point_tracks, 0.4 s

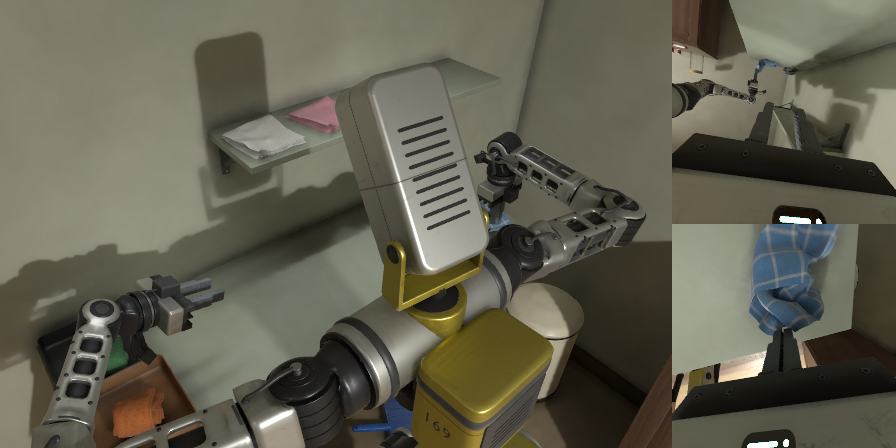R 405 -17 1382, 10 75 66, 79 -46 41, 2. L -229 120 998, 67 -16 73, -71 -42 56, 30. Base. Camera 917, 0 -80 -60
0: (499.9, 178.3, 1.304)
1: (492.1, 218.3, 1.378)
2: (497.9, 214.4, 1.387)
10: (149.9, 306.9, 0.911)
11: (202.0, 282.3, 1.012)
12: (218.0, 295.7, 0.985)
base: (0.000, 0.000, 0.000)

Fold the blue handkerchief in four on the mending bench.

0: (482.4, 175.0, 1.258)
1: (476.5, 214.0, 1.340)
2: (483.5, 208.6, 1.349)
10: (149.7, 307.0, 0.911)
11: (201.9, 282.4, 1.013)
12: (217.8, 295.8, 0.985)
